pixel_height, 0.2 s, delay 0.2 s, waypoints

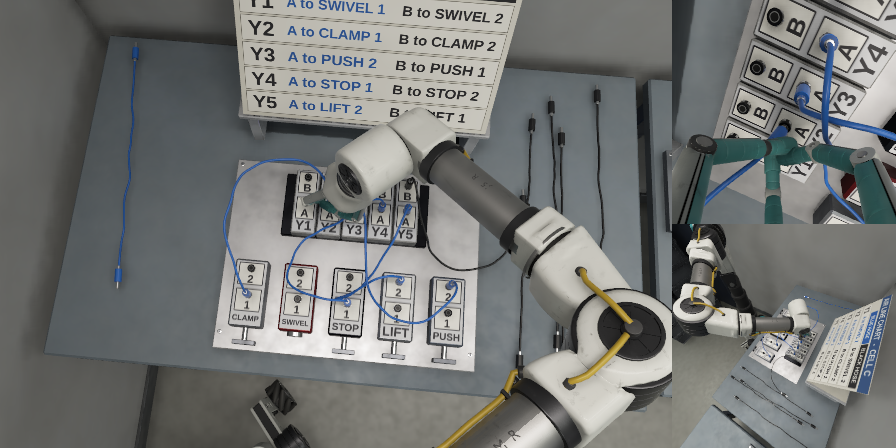R -14 1002 293, -19 97 11, -21 7 -98, 14, tips 0 8 192, -15 6 190, -16 -4 198. Base. Camera 1083, -1 97 24, 100 1 0

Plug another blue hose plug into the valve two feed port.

R330199080501500500521t500457510i528505509m499515502 B500500500
